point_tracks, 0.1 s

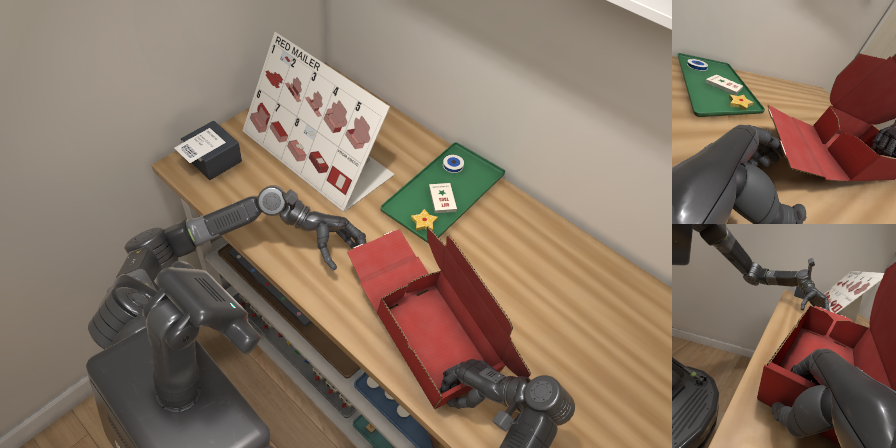R 231 354 1280, -43 60 68, -54 -77 34, 4, tips 15 38 123, 19 57 125, 5 57 125, -12 56 121, -27 75 109. L 27 80 1462, 41 91 -10, -88 37 -29, 63, tips 15 -8 124, 21 -86 125, 4 -86 125, -13 -87 122, -27 -89 109. Base. Camera 2045, -1 -63 -78
0: (483.0, 371.2, 1.198)
1: (452.1, 401.9, 1.276)
2: (444.9, 391.6, 1.284)
3: (0.015, 0.038, 0.123)
4: (0.019, 0.057, 0.125)
5: (0.005, 0.057, 0.125)
6: (-0.012, 0.056, 0.121)
7: (-0.027, 0.075, 0.109)
10: (325.7, 210.5, 1.474)
11: (330.9, 264.1, 1.450)
12: (362.3, 250.4, 1.474)
13: (0.015, -0.008, 0.124)
14: (0.021, -0.086, 0.125)
15: (0.004, -0.086, 0.125)
16: (-0.013, -0.087, 0.122)
17: (-0.027, -0.089, 0.109)
base: (0.000, 0.000, 0.000)

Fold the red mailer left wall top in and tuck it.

0: (480.4, 369.0, 1.209)
1: (450.3, 402.6, 1.282)
2: (444.3, 394.3, 1.290)
3: (0.018, 0.058, 0.116)
4: (0.020, 0.040, 0.117)
5: (0.005, 0.055, 0.125)
10: (326.5, 210.1, 1.467)
11: (331.9, 263.8, 1.442)
12: (363.5, 250.0, 1.466)
17: (-0.027, -0.088, 0.109)
